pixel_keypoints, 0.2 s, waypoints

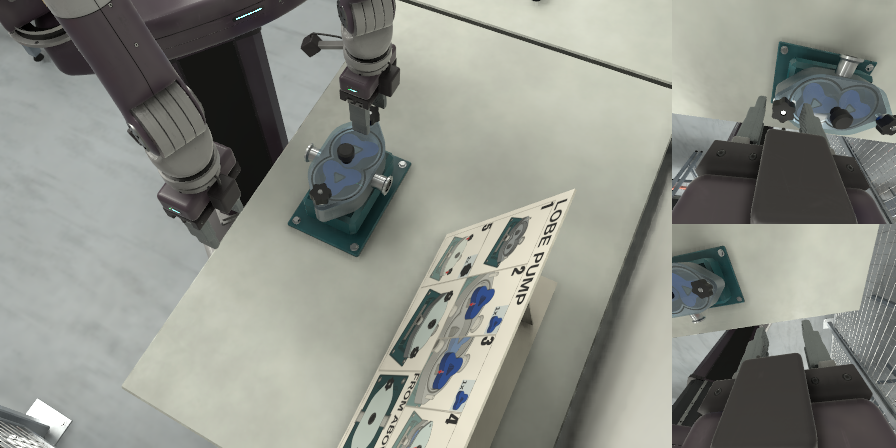R -156 -4 822, 8 47 88, -46 80 -38, 49. L 55 -182 1005, 7 47 88, -49 79 -38, 49. Base. Camera 943, -8 -46 -88

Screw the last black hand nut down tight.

R359423500 L531257500523355501541313499 B500500500
